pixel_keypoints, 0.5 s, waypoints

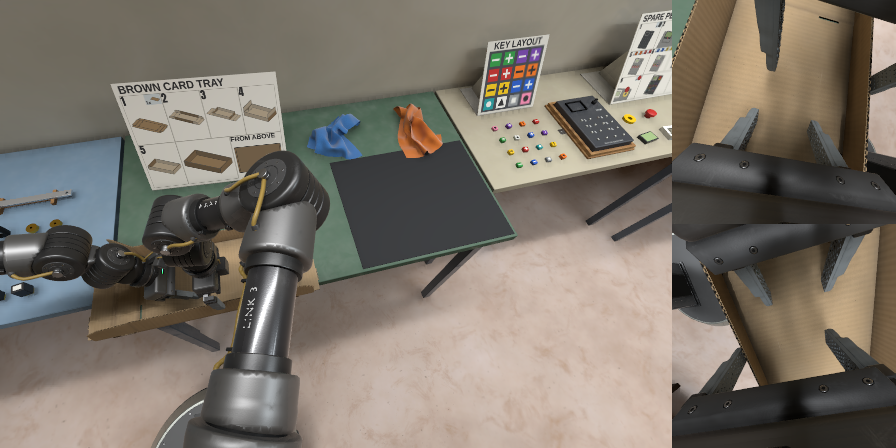R -293 147 788, -4 49 87, -22 -86 47, 109. L -365 148 823, 51 30 81, 23 86 -46, 69. Base. Camera 1606, 4 -48 -88

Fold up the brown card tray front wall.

R368554515384616517381548511 L317575507361613503360561508
